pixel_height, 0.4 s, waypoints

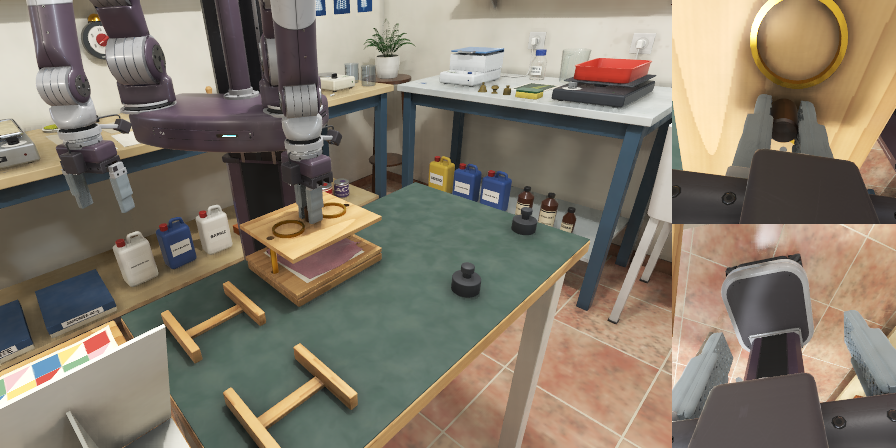R -479 330 744, 0 100 0, -96 0 29, 94. L -70 368 728, 0 100 0, -66 0 75, 21. Base. Camera 490, -3 48 88, 100 5 0

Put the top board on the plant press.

L310216113500500500490 B500500500
